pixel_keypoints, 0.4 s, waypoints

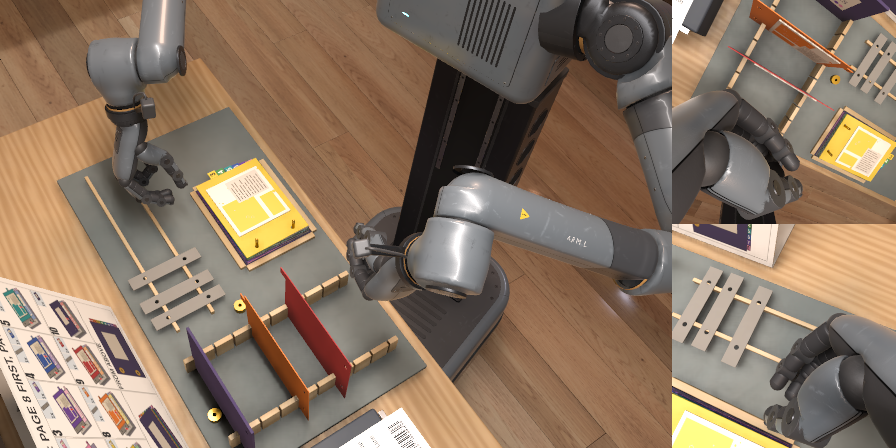R -263 -57 1222, 61 46 64, -69 70 15, 14, tips 17 32 124, 25 63 124, 6 62 124, -13 40 66. L 32 20 995, -32 -55 77, 11 -83 -54, 5, tips 17 -36 124, 24 -58 124, 6 -58 124, -14 -58 121. Camera 1091, 6 -56 -83

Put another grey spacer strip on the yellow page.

R280414473339452492325482484t500500500i500499500m500500500r500500500 L558606500t501499500i500501500m500500500r500500500
